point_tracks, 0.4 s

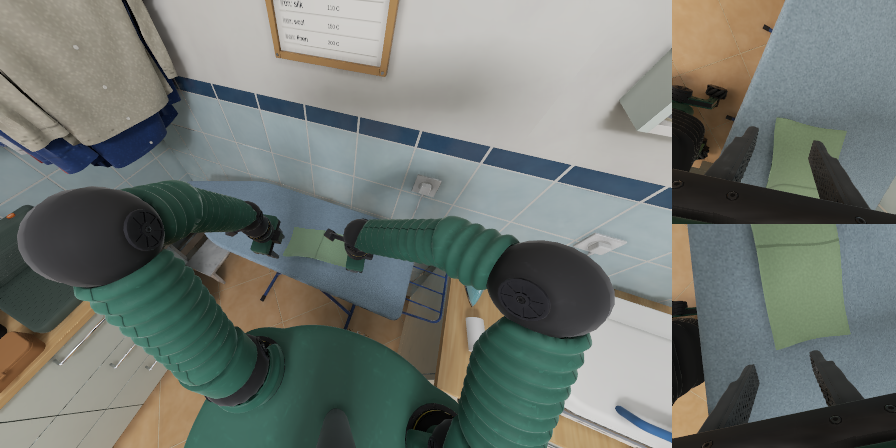R 65 117 739, 5 35 93, 19 -92 34, 60. L -200 75 768, 4 36 93, 18 -92 34, 60. Camera 1657, 0 -57 -82
0: (356.2, 249.8, 0.626)
1: (352.9, 270.7, 0.725)
2: (356.7, 246.9, 0.752)
10: (265.1, 234.0, 0.656)
11: (279.9, 234.0, 0.781)
12: (273.5, 256.2, 0.754)

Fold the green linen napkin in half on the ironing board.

0: (358.0, 244.0, 0.617)
1: (353.9, 267.9, 0.711)
2: (357.7, 244.2, 0.742)
10: (263.7, 228.0, 0.647)
11: (278.7, 230.9, 0.772)
12: (271.9, 252.9, 0.741)
